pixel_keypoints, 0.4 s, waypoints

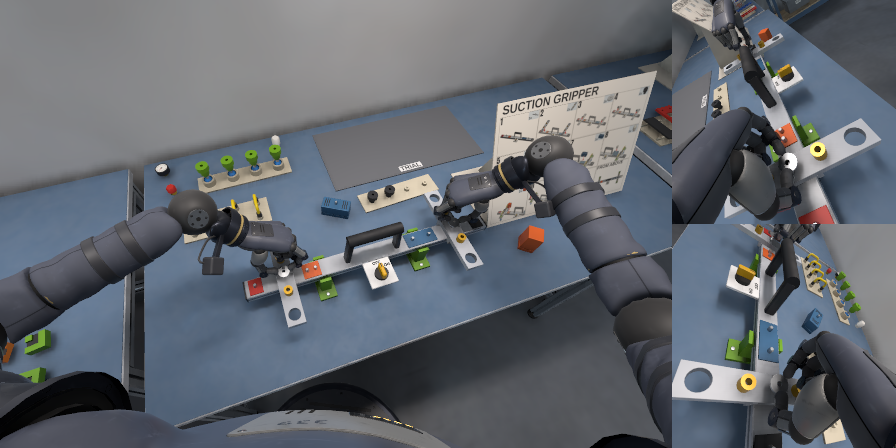R 264 -7 719, -4 56 83, -100 -9 2, 8, tips 18 30 107, 18 62 108, 6 44 68, -10 41 60, -21 40 55. L -104 96 653, 10 69 72, -95 28 -13, 9, tips 18 -28 106, 18 -61 108, 6 -44 67, -10 -41 60, -21 -40 54. Base. Head 6 57. Camera 689, 0 -55 -84

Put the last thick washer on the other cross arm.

R635442505619494504610493504t500501499i500497498m500500499r500500500l500500500 L435511506444572504454568503t500498499i500503499m500500500r500500500l501500500 E500500
